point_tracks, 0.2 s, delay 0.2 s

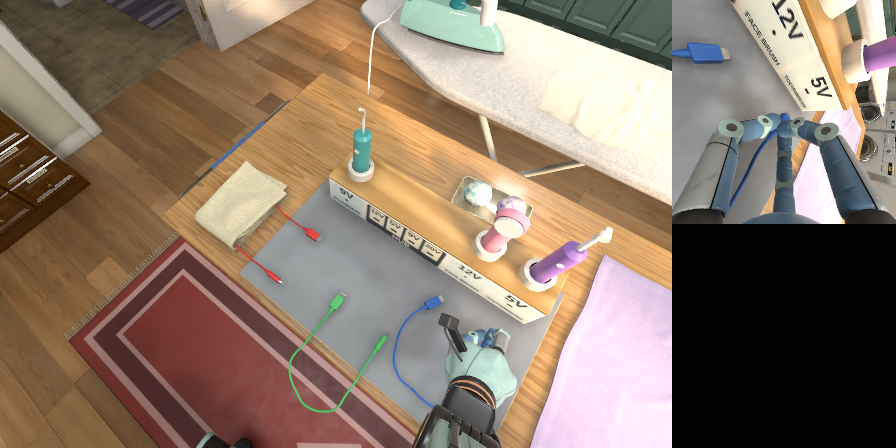R 261 194 564, 54 -22 81, 84 12 -52, 2, tips 0 -13 146, -1 0 139, -11 7 145. Base. Camera 661, -3 -45 -89
0: (475.3, 380.3, 0.466)
1: (482.0, 335.5, 0.570)
2: (496.1, 339.4, 0.558)
3: (0.000, -0.013, 0.146)
4: (-0.001, 0.000, 0.139)
5: (-0.011, 0.007, 0.145)
base: (0.000, 0.000, 0.000)

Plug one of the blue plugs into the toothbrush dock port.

0: (491.8, 371.1, 0.471)
1: (492.4, 325.7, 0.576)
2: (505.3, 328.3, 0.566)
3: (0.000, 0.001, 0.138)
4: (-0.005, -0.003, 0.135)
5: (0.001, -0.009, 0.135)
